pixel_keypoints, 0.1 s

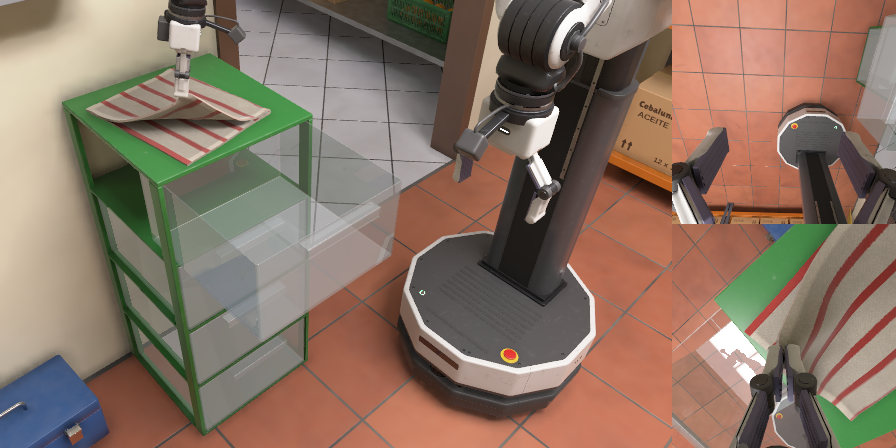R -291 -255 1161, -20 81 55, -14 -58 80, 2. L 200 -32 770, -4 76 65, -69 -49 53, 96. Camera 1580, 4 -76 -65

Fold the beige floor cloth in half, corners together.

R350246501346340503347334499 L680334500621429500698494500
